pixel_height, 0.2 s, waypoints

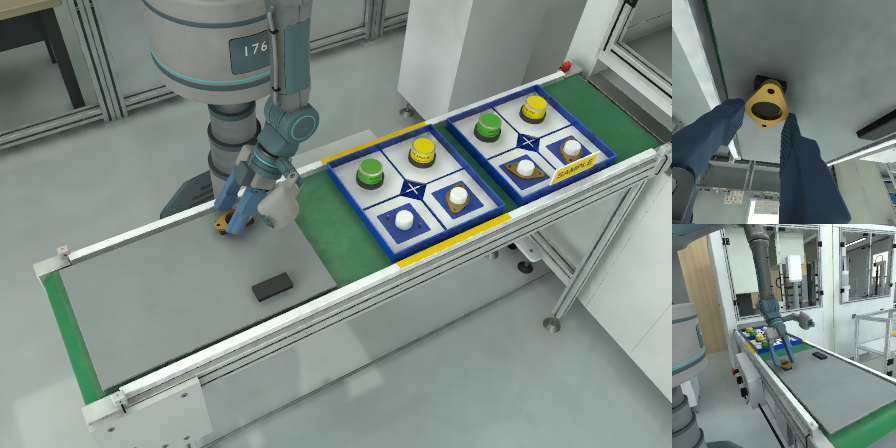R -151 993 783, -43 83 -34, 48 -10 -87, 48. Camera 1030, 3 78 62, 100 -4 0

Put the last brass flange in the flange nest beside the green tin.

R233223041500500500487
